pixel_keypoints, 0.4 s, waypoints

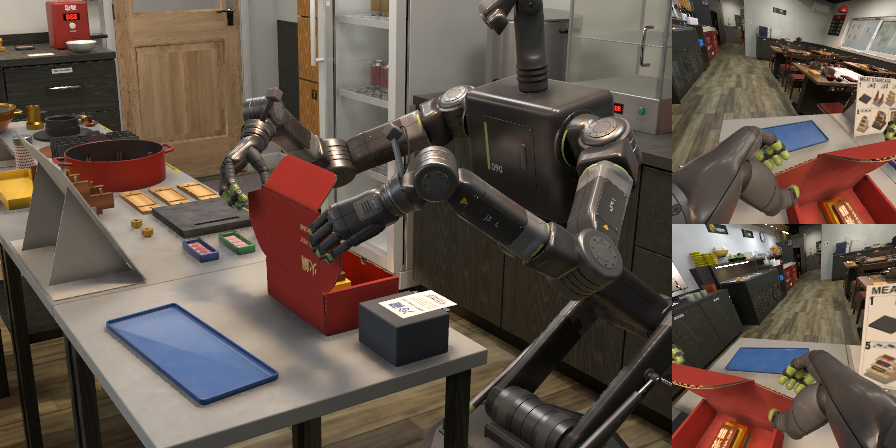R -160 -56 1715, 39 85 -35, -85 19 -48, 36, tips 15 21 124, 21 73 125, 4 72 125, -13 73 121, -27 75 110. L -7 23 1475, -34 48 81, 86 -19 48, 37, tips 15 -21 124, 21 -73 125, 4 -72 125, -13 -73 122, -27 -75 110. Base. Camera 1443, -1 -95 -31

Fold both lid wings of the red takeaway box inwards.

R397381500430453499406460501t500503500i500498500m500498500r500498500l500499499 L520465500508515499481524501t500498500i500502500m500502500r500503500l500501500 B500500500
